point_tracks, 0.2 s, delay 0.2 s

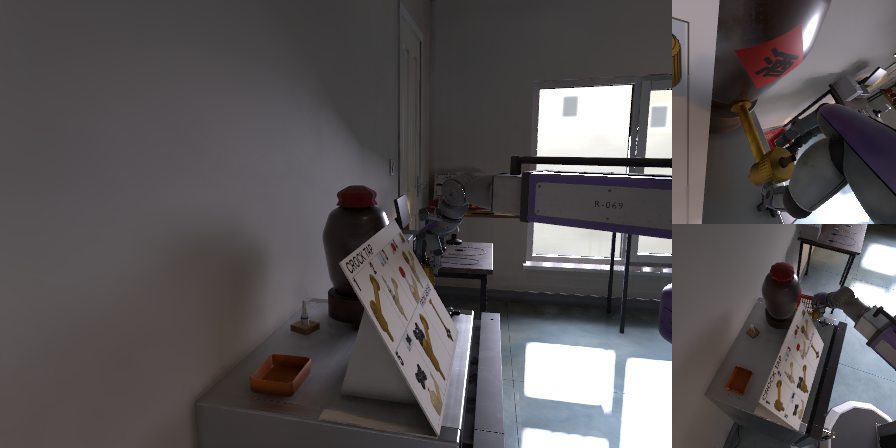R 229 108 1208, 2 99 15, -34 -13 93, 43, tips 15 18 122, 24 76 123, 6 76 123, -9 31 78, -18 32 70. Base. Camera 1324, -2 -99 -16
0: (427.8, 218.5, 1.190)
1: (434.0, 269.1, 1.179)
2: (421.0, 263.6, 1.237)
3: (0.015, 0.018, 0.122)
4: (0.024, 0.076, 0.123)
5: (0.006, 0.076, 0.123)
6: (-0.009, 0.031, 0.078)
7: (-0.018, 0.032, 0.070)
base: (0.000, 0.000, 0.000)

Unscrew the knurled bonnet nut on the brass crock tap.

0: (427.0, 218.0, 1.189)
1: (429.5, 268.1, 1.185)
2: (424.2, 263.3, 1.233)
3: (0.015, 0.020, 0.122)
4: (0.024, 0.065, 0.123)
5: (0.006, 0.067, 0.123)
6: (-0.009, 0.031, 0.077)
7: (-0.018, 0.032, 0.071)
